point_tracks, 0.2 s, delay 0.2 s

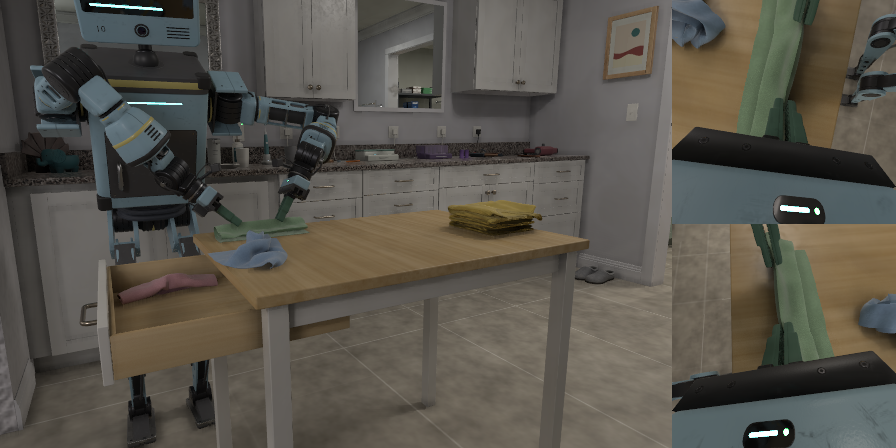R -277 -7 1251, 73 60 34, 45 -4 -89, 3. L -161 -20 1308, -38 89 -23, -45 4 89, 5. Base. Camera 1017, -1 -98 -18
0: (199.1, 193.7, 1.210)
1: (234.0, 220.6, 1.261)
2: (236.1, 220.2, 1.240)
10: (295.9, 179.9, 1.336)
11: (277.8, 216.2, 1.319)
12: (280.8, 215.8, 1.297)
base: (0.000, 0.000, 0.000)

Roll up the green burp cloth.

0: (199.9, 187.9, 1.190)
1: (234.2, 215.0, 1.251)
2: (236.5, 215.7, 1.230)
10: (298.3, 174.7, 1.313)
11: (278.2, 210.9, 1.308)
12: (281.1, 211.6, 1.287)
